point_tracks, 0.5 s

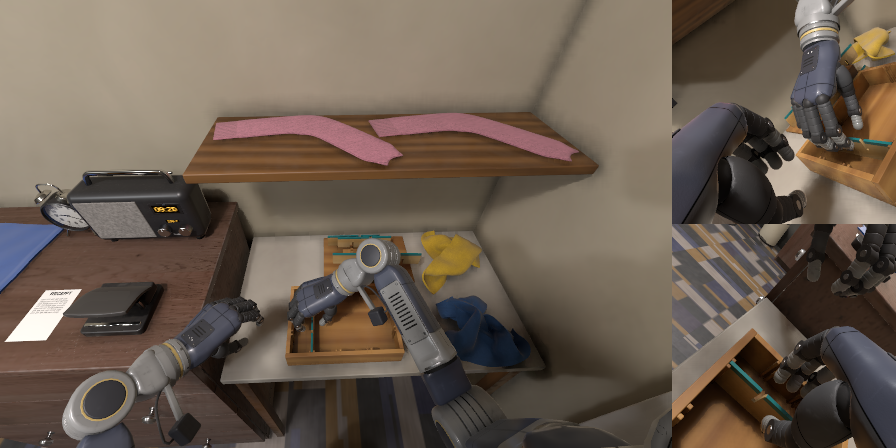R -53 226 640, -14 71 69, -96 7 -27, 32, tips 15 24 124, 21 71 125, 4 70 125, -13 71 122, -28 73 109. L -170 211 551, 27 36 89, -50 84 -19, 29, tips 15 -25 124, 21 -69 125, 4 -69 125, -12 -70 122, -28 -72 109. Base. Head -3 44. Camera 1473, 0 -71 -70
0: (316.8, 294.3, 0.557)
1: (322.8, 320.3, 0.647)
2: (300.4, 324.1, 0.633)
3: (0.015, 0.024, 0.124)
4: (0.021, 0.071, 0.125)
5: (0.004, 0.070, 0.125)
6: (-0.013, 0.071, 0.122)
7: (-0.028, 0.073, 0.109)
10: (207.2, 329.0, 0.444)
11: (241.5, 341.8, 0.547)
12: (255.5, 319.0, 0.556)
13: (0.015, -0.025, 0.124)
14: (0.021, -0.069, 0.125)
15: (0.004, -0.069, 0.125)
16: (-0.012, -0.070, 0.122)
17: (-0.028, -0.072, 0.109)
base: (0.000, 0.000, 0.000)
head: (-0.054, 0.774)

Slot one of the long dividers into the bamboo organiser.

0: (321.7, 284.5, 0.543)
1: (326.7, 313.4, 0.632)
2: (303.6, 315.0, 0.621)
3: (0.015, 0.023, 0.124)
7: (-0.027, 0.072, 0.109)
10: (207.2, 329.1, 0.444)
11: (241.4, 341.8, 0.547)
12: (255.5, 318.8, 0.556)
